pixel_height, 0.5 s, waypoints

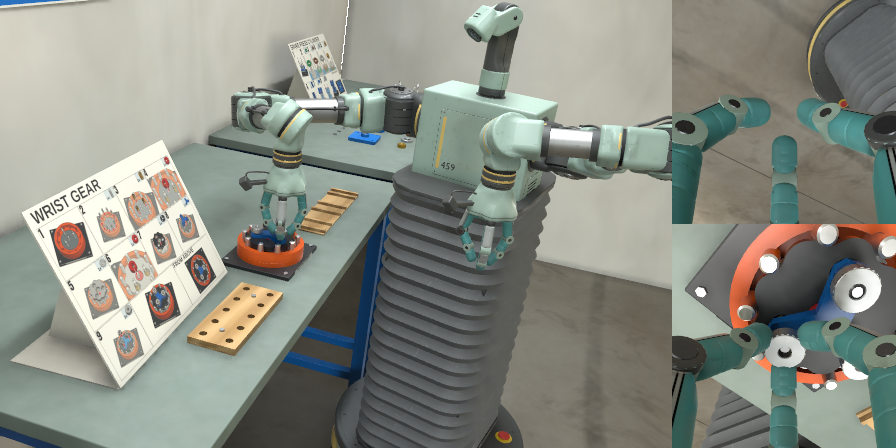R -54 598 1342, 0 100 0, 3 0 100, 19, tips 0 -17 146, 17 9 146, -15 8 146. L 332 536 1159, 0 100 0, -76 0 66, 21, tips 0 18 146, 16 -9 147, -16 -9 147. Base. Camera 676, 4 39 92, 99 -11 0

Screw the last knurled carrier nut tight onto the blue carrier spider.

R280229078500643500486t500515493i482491490m517491490 L480258141500500500499t500500500i500500500m499500500 B500500500
